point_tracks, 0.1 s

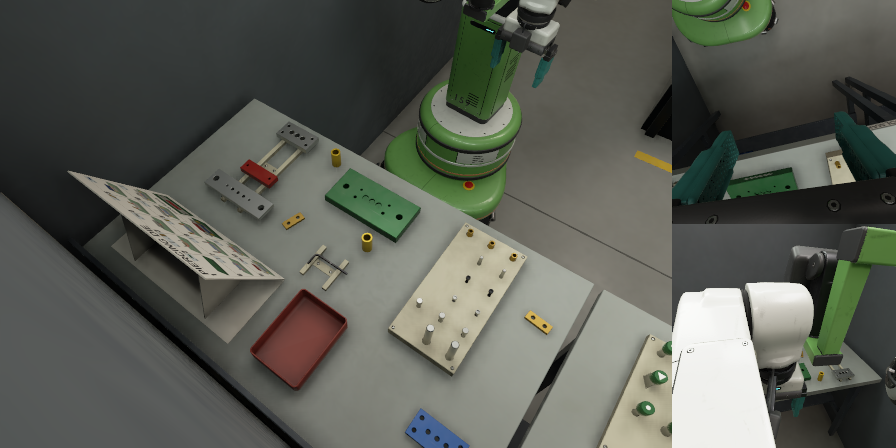R 399 -340 1025, 6 53 85, 74 55 -40, 94. Base. Camera 993, -6 -53 -85
0: (531.8, 20.1, 0.923)
1: (493.2, 58.5, 1.047)
2: (539.3, 79.9, 1.002)
base: (0.000, 0.000, 0.000)

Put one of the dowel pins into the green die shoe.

0: (531.9, 20.1, 0.923)
1: (493.2, 58.4, 1.047)
2: (539.3, 79.9, 1.002)
base: (0.037, 0.032, 0.025)
